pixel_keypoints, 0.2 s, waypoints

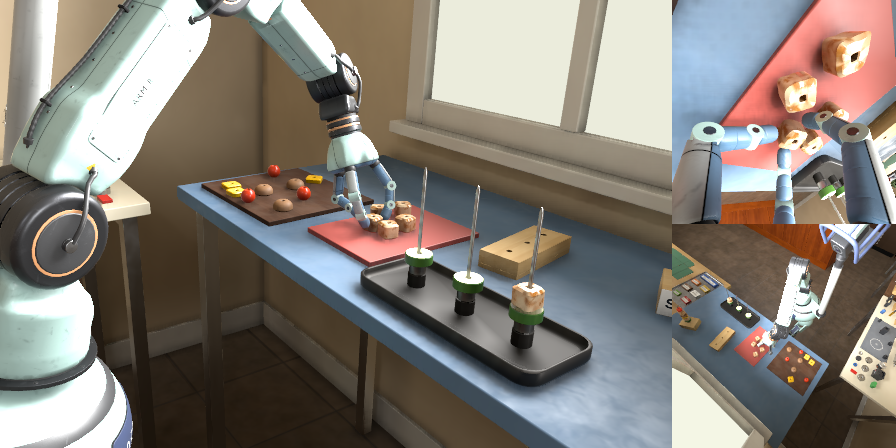R 56 -12 1111, 25 96 8, 70 -13 -70, 37, tips 0 -16 133, 27 16 147, -28 16 147. Base. Camera 405, 3 -94 -35

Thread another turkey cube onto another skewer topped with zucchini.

R513394500519494499541489502t500500500i497498501m502498501 B500499500
